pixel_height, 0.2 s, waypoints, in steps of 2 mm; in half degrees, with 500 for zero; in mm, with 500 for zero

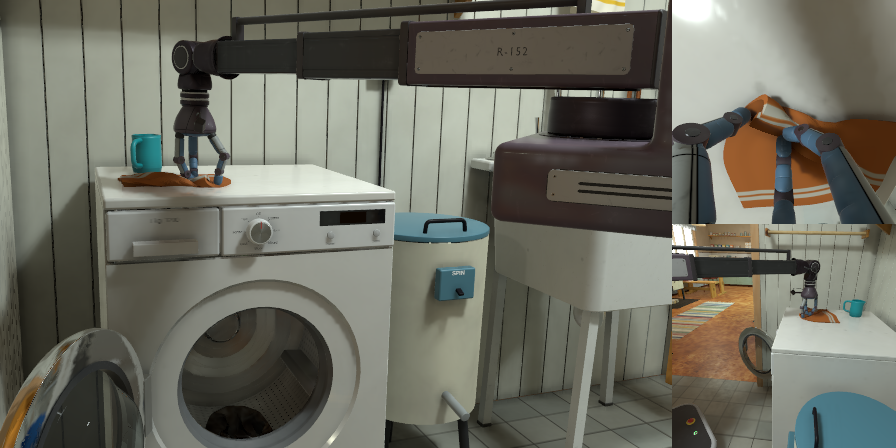R -296 183 1441, -1 100 1, -98 -1 21, 28, tips 0 -50 147, 6 4 146, -8 4 147. Camera 1052, 1 19 98, 100 -3 0

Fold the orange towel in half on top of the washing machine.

R194175436500500500501t500500500i501500500m501500500
